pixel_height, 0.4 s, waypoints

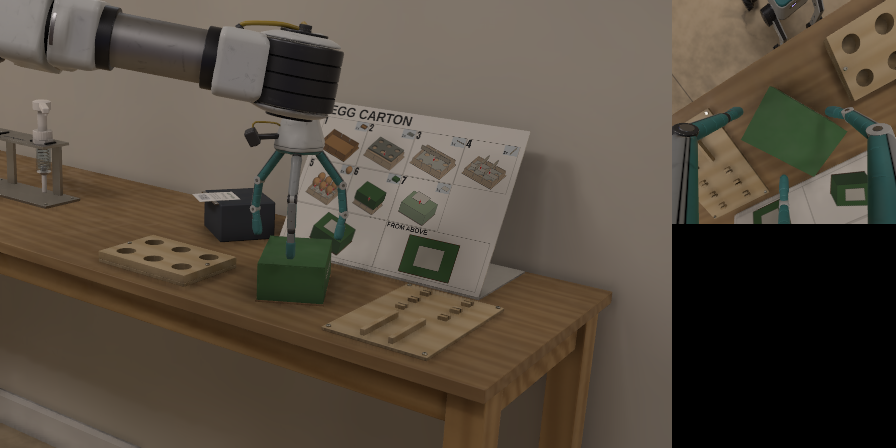R -43 460 1542, 0 100 0, 7 0 100, 140, tips 0 -76 200, 67 38 200, -66 38 199. Base. Camera 553, 1 27 96, 100 -5 0

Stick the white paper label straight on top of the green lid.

R295231102500500500500t500500500i501501500m500500500 B500500500
